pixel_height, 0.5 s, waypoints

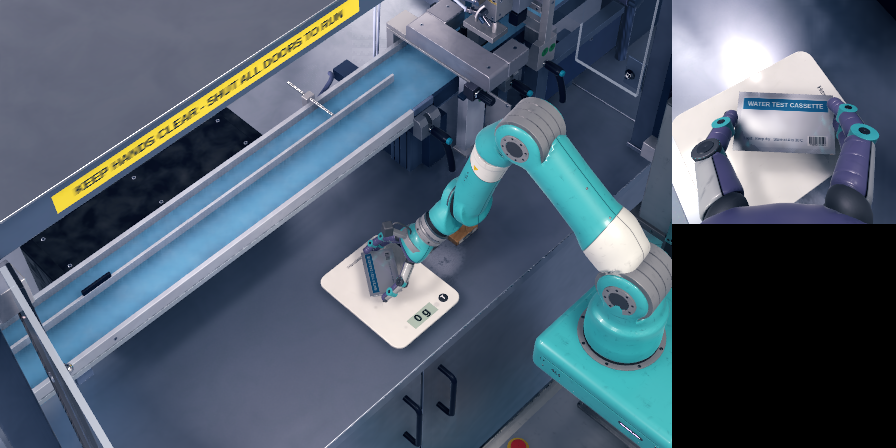R -4 1673 1224, -68 72 -12, -23 -6 97, 92, tips 0 -54 122, 10 50 124, -10 55 123. Camera 1731, -4 78 62, 100 5 0

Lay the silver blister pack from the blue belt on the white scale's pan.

R379277037500500500485t500505501i500500500m500493501
